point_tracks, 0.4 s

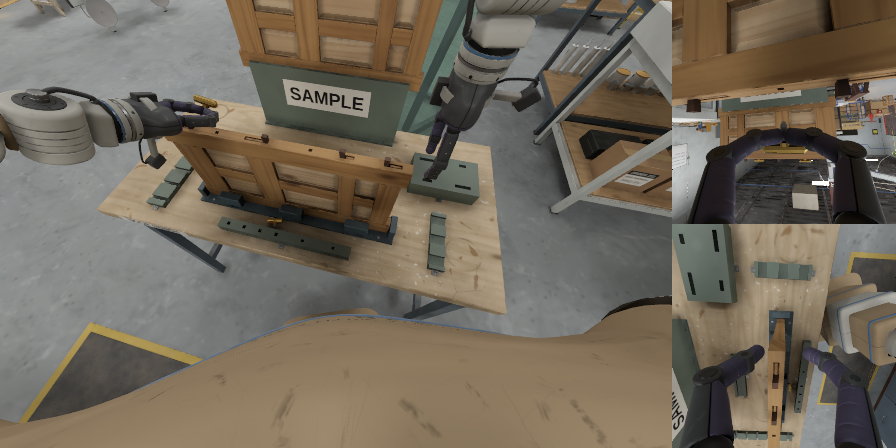R 171 -117 404, -1 47 88, -24 85 -46, 45, tips 0 -31 146, 0 30 146. L -264 -233 462, 37 -49 79, -90 -40 18, 0, tips 0 8 130, 0 -8 131. Base. Camera 610, 0 -48 -88
0: (464.3, 92.6, 0.298)
1: (430.6, 145.9, 0.419)
2: (429.1, 171.8, 0.389)
3: (0.000, -0.031, 0.146)
4: (0.000, 0.030, 0.146)
10: (147.0, 117.0, 0.368)
11: (203.4, 108.7, 0.464)
12: (211.1, 111.6, 0.460)
13: (0.000, 0.008, 0.130)
14: (0.000, -0.008, 0.131)
base: (0.000, 0.000, 0.000)

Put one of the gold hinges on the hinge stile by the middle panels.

0: (463.4, 92.8, 0.299)
1: (430.2, 146.0, 0.419)
2: (428.6, 171.9, 0.389)
4: (0.000, 0.031, 0.146)
10: (168.7, 155.9, 0.420)
11: (206.3, 118.9, 0.481)
12: (214.1, 121.2, 0.477)
13: (0.000, -0.006, 0.121)
14: (0.000, 0.017, 0.109)
